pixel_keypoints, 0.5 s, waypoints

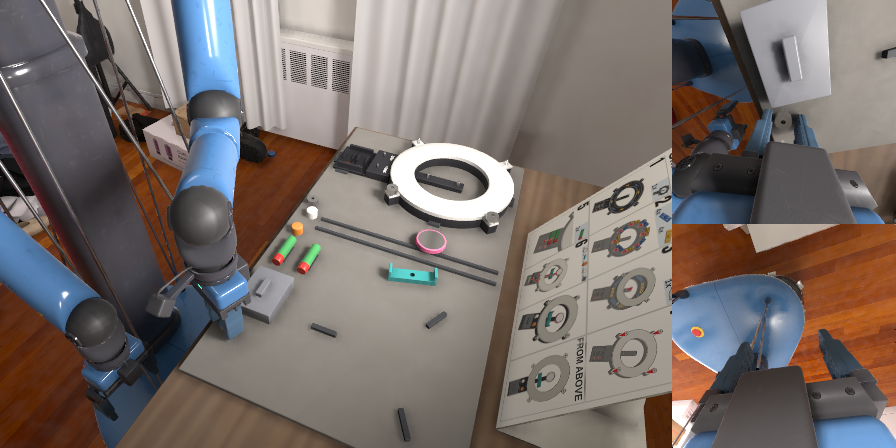R -392 317 872, -3 73 69, -47 60 -65, 94. L -173 151 715, -3 72 69, 68 52 -52, 34. Base. Camera 1393, 3 -73 -69

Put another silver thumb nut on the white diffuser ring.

R276696500 L378567500393647513387636488 B500500500
